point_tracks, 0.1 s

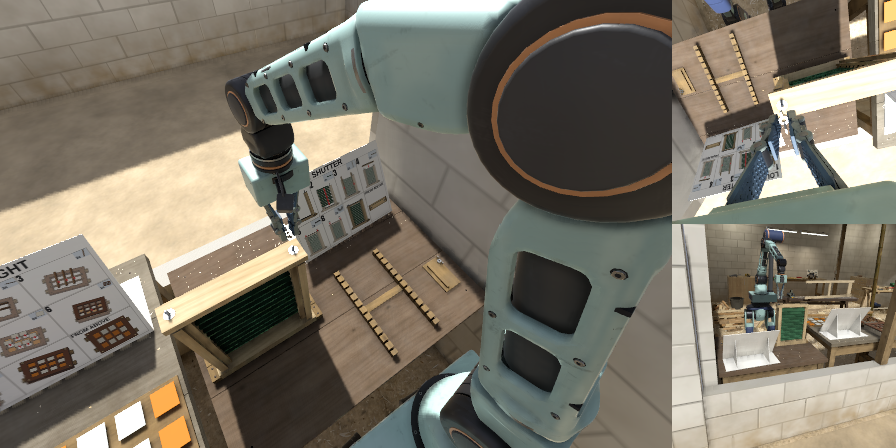R -99 9 606, -1 60 80, -84 43 -34, 14. Base. Camera 948, 1 -61 -79
0: (278.0, 186.1, 0.510)
1: (293.7, 223.8, 0.612)
2: (278.7, 231.1, 0.601)
base: (0.000, 0.000, 0.000)

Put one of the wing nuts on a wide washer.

0: (279.1, 188.8, 0.514)
1: (291.6, 227.2, 0.614)
2: (282.7, 231.6, 0.607)
